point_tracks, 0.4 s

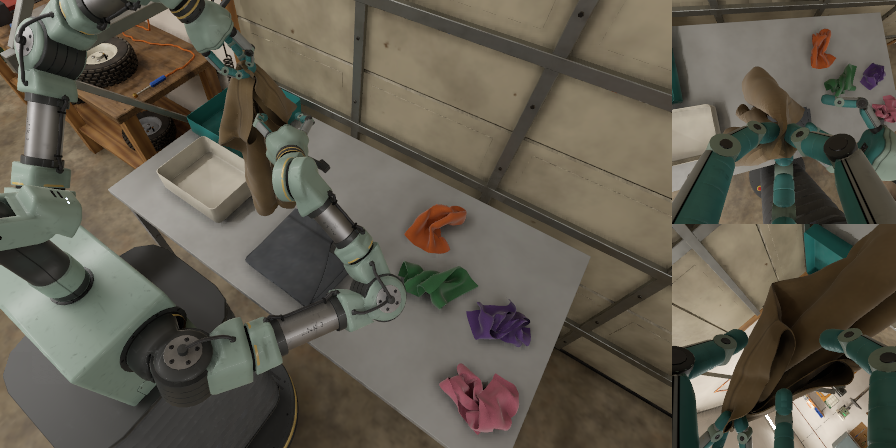R -125 -223 874, -22 -60 77, -87 48 12, 73, tips 0 -45 146, 38 22 146, -38 22 146. L -189 -335 806, 46 33 82, 87 3 -49, 4, tips 0 7 147, 9 -7 148, -9 -5 148. Base. Camera 1959, 0 -56 -83
0: (287.6, 149.9, 0.781)
1: (298.3, 116.1, 0.868)
2: (264.0, 136.8, 0.879)
3: (0.000, -0.045, 0.146)
4: (0.038, 0.022, 0.146)
5: (-0.038, 0.022, 0.146)
10: (204.5, 22.6, 0.707)
11: (250.5, 64.9, 0.800)
12: (242.2, 66.9, 0.812)
13: (0.000, 0.007, 0.147)
14: (0.009, -0.007, 0.148)
15: (-0.009, -0.005, 0.148)
base: (0.000, 0.000, 0.000)

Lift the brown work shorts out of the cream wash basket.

0: (285.2, 140.9, 0.816)
1: (295.9, 109.1, 0.902)
2: (262.7, 129.1, 0.914)
4: (0.039, 0.022, 0.146)
5: (-0.039, 0.022, 0.146)
10: (204.1, 22.3, 0.707)
11: (258.7, 62.6, 0.788)
12: (233.9, 68.5, 0.823)
13: (0.000, -0.027, 0.120)
14: (-0.031, 0.018, 0.105)
15: (0.032, 0.018, 0.105)
